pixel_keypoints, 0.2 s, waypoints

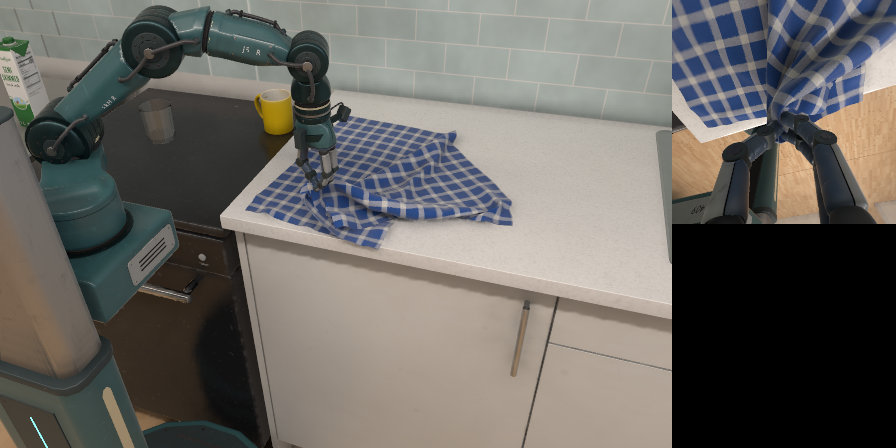R -31 -74 1051, 5 81 58, 79 32 -51, 0, tips 0 -7 122, 10 2 124, -10 3 123. Camera 699, -4 -81 -58

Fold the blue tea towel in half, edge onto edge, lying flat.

R478341497478430499485436497t500529480i500475484m500478487
